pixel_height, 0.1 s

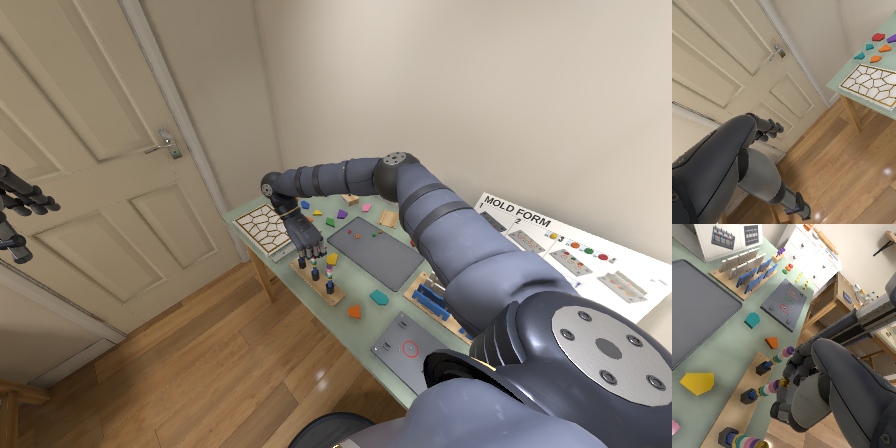R -70 520 423, 0 100 0, 72 0 -69, 6, tips 18 32 107, 18 62 108, 6 44 74, -10 40 66, -21 39 59. L -441 230 235, 0 100 0, 51 0 -86, 96, tips 15 12 123, 21 -106 124, 4 -106 125, -13 -107 122, -28 -104 102. Base. Head -31 44. Camera 668, 0 69 73, 100 0 0

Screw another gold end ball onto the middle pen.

R311252148500500500497t500501500i500495500m500500500r500500500l500500500 L034226439 B500500500 E501500
